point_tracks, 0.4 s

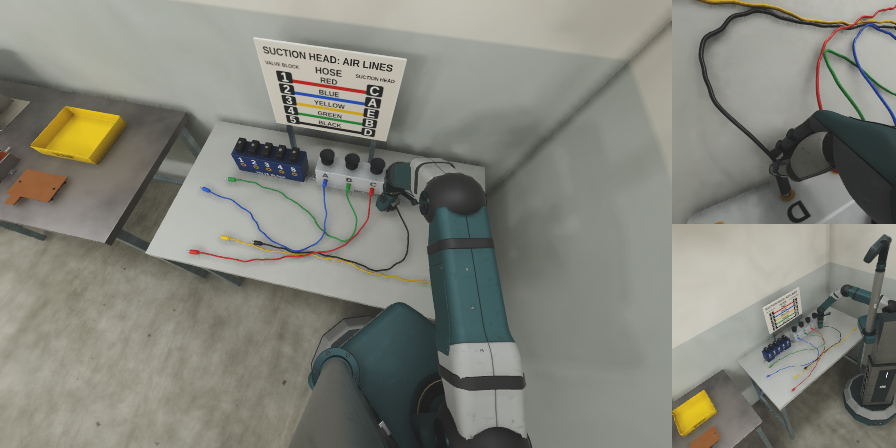R 224 -74 990, 56 3 83, -74 47 48, 2, tips 15 36 126, 24 55 126, 6 51 126. Base. Head 53 66. Camera 924, 0 -41 -91
0: (380.6, 200.4, 0.890)
1: (395.8, 202.3, 0.985)
2: (391.0, 205.1, 0.995)
3: (0.015, 0.036, 0.126)
4: (0.024, 0.055, 0.126)
5: (0.006, 0.051, 0.126)
base: (0.000, 0.000, 0.000)
head: (0.931, 1.151)

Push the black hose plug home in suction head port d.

0: (381.3, 196.5, 0.894)
1: (396.1, 198.7, 0.989)
2: (391.7, 201.4, 0.999)
3: (0.022, 0.087, 0.094)
4: (0.017, 0.027, 0.113)
5: (0.003, 0.028, 0.110)
